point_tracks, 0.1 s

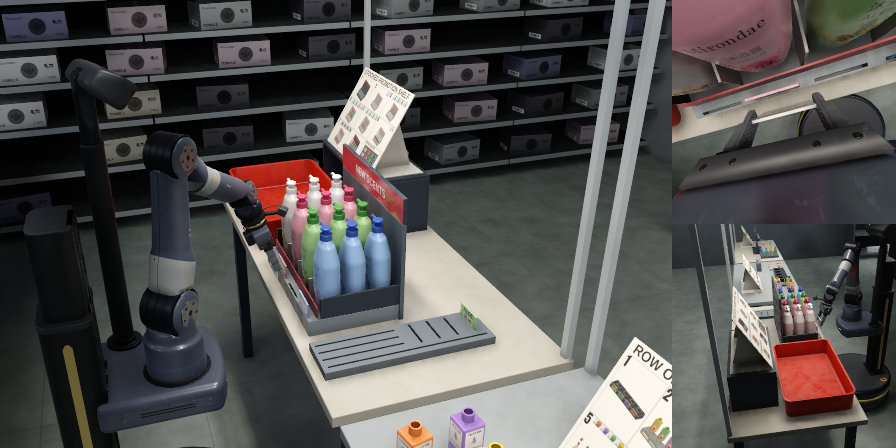R -177 100 1954, 33 80 49, 31 40 -86, 79. Base. Camera 1799, -1 -90 -43
0: (255.7, 224.2, 1.895)
1: (268.2, 250.7, 1.997)
2: (276.5, 266.2, 1.912)
base: (0.000, 0.000, 0.000)

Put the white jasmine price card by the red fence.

0: (253.4, 216.3, 1.943)
1: (266.0, 243.7, 2.039)
2: (273.2, 256.5, 1.964)
